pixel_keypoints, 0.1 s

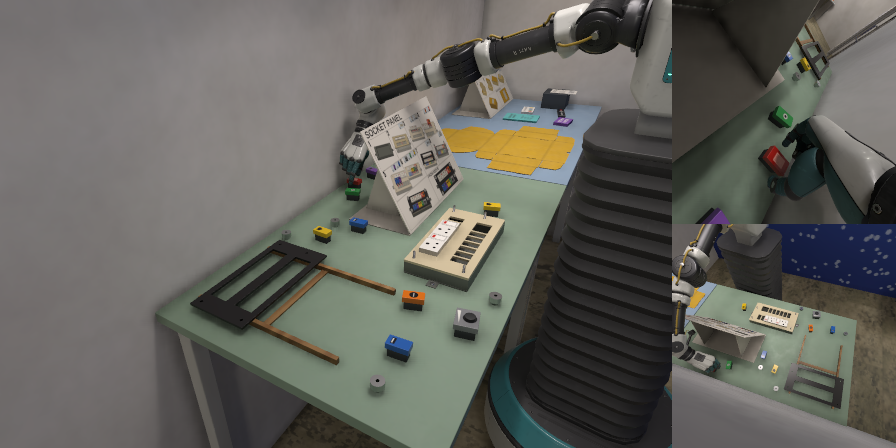R 61 -154 1422, -14 79 60, -39 51 -76, 32, tips 15 14 124, 15 79 125, 6 44 75, -10 41 66, -21 39 60. Base. Camera 599, -4 -87 -48

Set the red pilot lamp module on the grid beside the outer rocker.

R524382502521424505515437500t500500500i500500500m500500500r500500500l500500499 B500500500
